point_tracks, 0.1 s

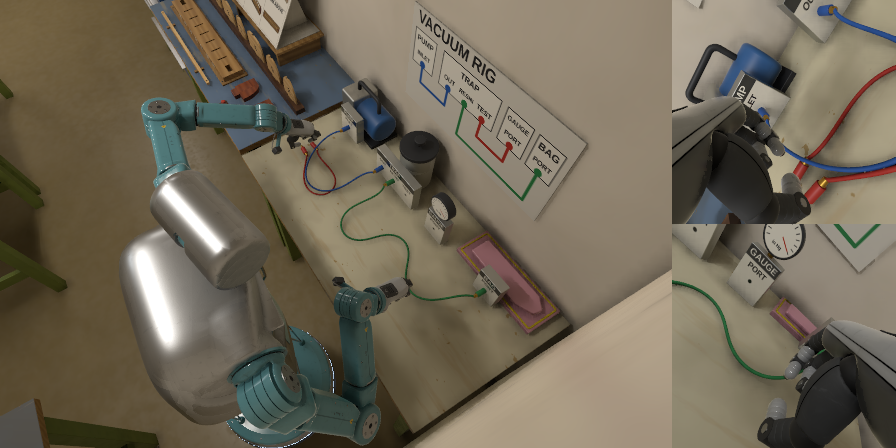R 153 197 1128, 17 43 89, 85 -51 9, 14, tips 17 26 106, 17 68 108, 6 43 74. L -106 -269 1426, -2 32 95, -92 36 -14, 13, tips 17 -27 106, 18 -67 108, 6 -43 74. Base. Camera 1179, -6 -49 -87
0: (390.6, 283.5, 1.022)
1: (387.4, 300.8, 1.127)
2: (398.3, 293.9, 1.130)
3: (0.017, 0.026, 0.106)
4: (0.017, 0.068, 0.108)
5: (0.006, 0.043, 0.074)
10: (301.3, 123.5, 1.313)
11: (298.7, 144.4, 1.424)
12: (307.9, 141.1, 1.429)
13: (0.017, -0.027, 0.106)
14: (0.018, -0.067, 0.108)
15: (0.006, -0.043, 0.074)
base: (0.000, 0.000, 0.000)

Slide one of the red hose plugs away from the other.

0: (390.6, 283.5, 1.022)
1: (387.5, 300.7, 1.127)
2: (398.2, 294.0, 1.130)
4: (0.018, 0.068, 0.108)
5: (0.006, 0.043, 0.073)
10: (301.0, 124.9, 1.327)
11: (298.4, 145.6, 1.438)
12: (307.4, 142.2, 1.443)
13: (0.018, -0.027, 0.106)
14: (0.017, -0.068, 0.107)
15: (0.006, -0.044, 0.074)
